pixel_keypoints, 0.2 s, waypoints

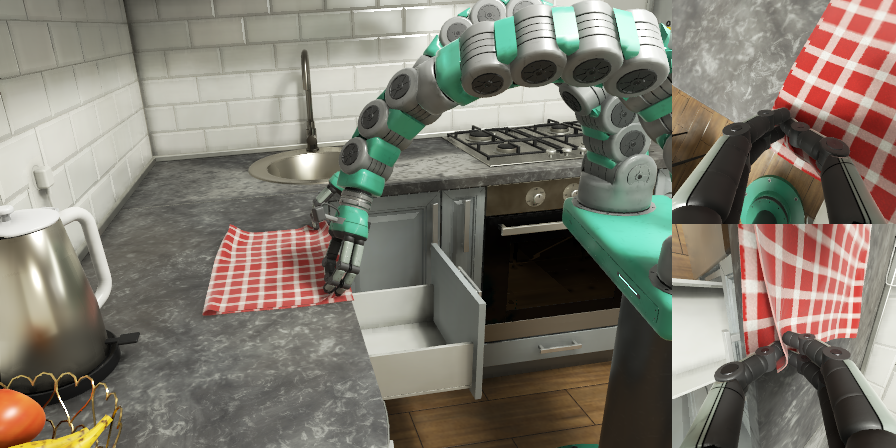R -40 0 1276, -61 78 14, -76 -52 -38, 0, tips 0 -7 146, 12 6 148, -12 4 147. L -5 113 971, -26 96 -9, -50 -6 86, 0, tips 0 4 146, 12 -1 147, -12 -5 148. Camera 1324, -6 -93 -36

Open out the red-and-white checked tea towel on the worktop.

R512436498t500497498i500502498m500505498 L515498498494590502502593494t500514499i500484500m500487499
